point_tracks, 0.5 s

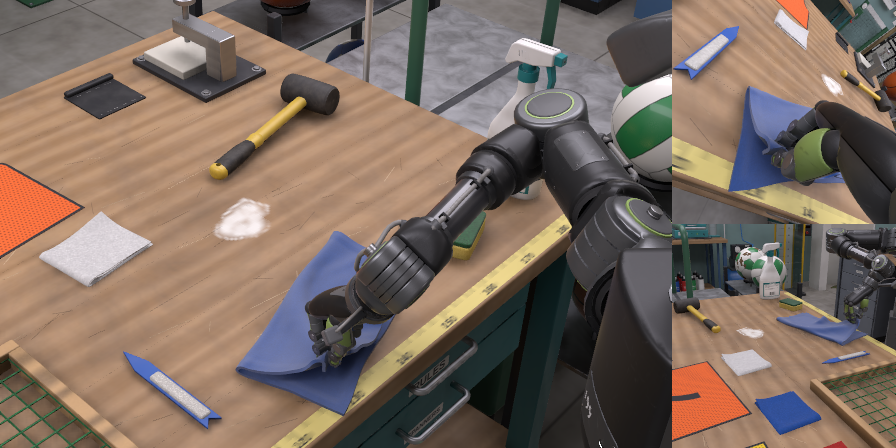R -5 167 1289, 2 83 55, -57 -45 69, 2, tips 17 43 111, 25 61 112, 6 63 114, -11 58 111, -28 59 99. Camera 977, 2 -79 -61
0: (329.0, 278.1, 1.223)
1: (336.1, 357.9, 1.282)
2: (326.2, 348.5, 1.297)
3: (0.017, 0.043, 0.111)
4: (0.025, 0.061, 0.112)
5: (0.006, 0.063, 0.114)
6: (-0.011, 0.058, 0.111)
7: (-0.028, 0.059, 0.099)

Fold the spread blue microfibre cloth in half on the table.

0: (338.1, 292.0, 1.229)
1: (342.6, 369.0, 1.291)
2: (333.7, 360.2, 1.305)
3: (0.018, 0.050, 0.108)
4: (0.024, 0.054, 0.110)
5: (0.006, 0.061, 0.113)
6: (-0.011, 0.057, 0.111)
